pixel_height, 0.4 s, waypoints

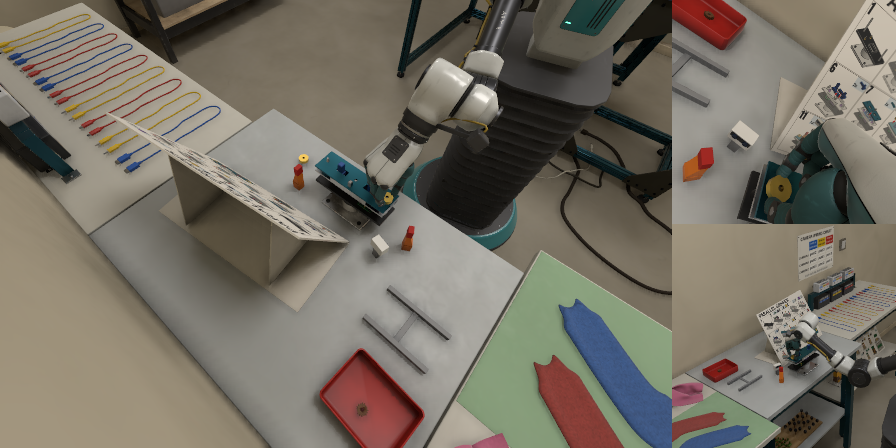R 117 519 364, 7 100 2, -78 6 -63, 9, tips 15 29 124, 16 64 125, 6 43 68, -10 40 60, -21 39 54. Base. Camera 630, 2 87 50, 100 -2 0

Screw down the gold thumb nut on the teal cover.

R387195112507595503491t501509498i501491498m500500497r500501498l500501498 B500500500
